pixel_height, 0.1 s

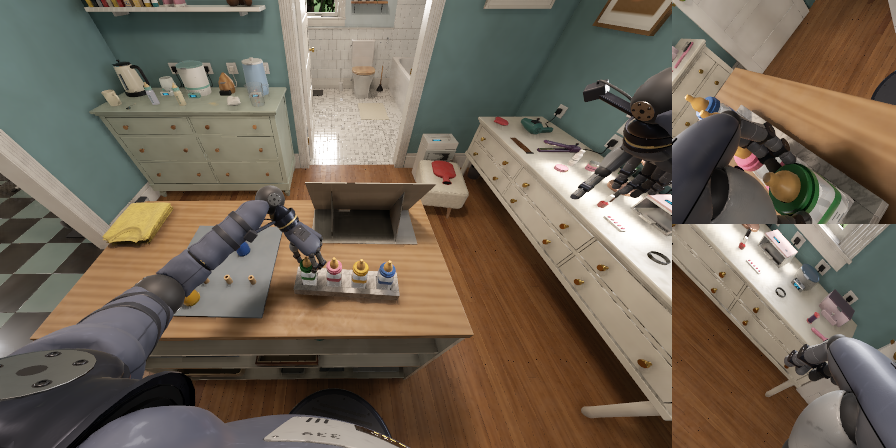R 556 300 371, 0 100 0, 97 0 23, 96, tips 15 -12 123, 21 106 124, 4 106 125, -13 107 122, -28 104 102. L -85 577 365, 0 100 -1, -86 1 50, 41, tips 16 -17 124, 24 -74 125, 6 -73 125, -10 -43 55, -22 -42 50. Base. Camera 705, 0 74 67, 100 0 0

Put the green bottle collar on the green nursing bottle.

R599189405t500500500 L307262129500500500486t500501500i500501500m500501500r500500500l501501501 B500500500
